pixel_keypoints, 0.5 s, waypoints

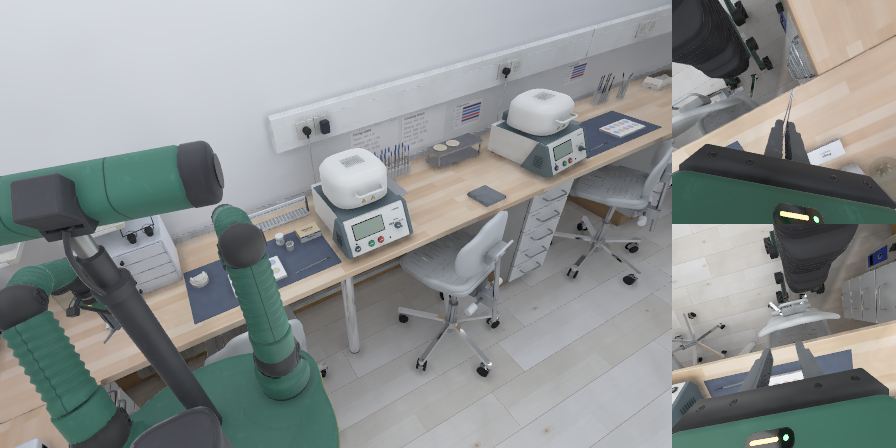R -279 181 1183, 10 77 63, -90 34 -28, 40. L -705 323 1188, 10 76 64, -96 -9 25, 7. Base. Camera 1115, -10 -77 -63

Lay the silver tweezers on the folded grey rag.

R403543500421578500404588500 L249614412268652417272654417 B500500500
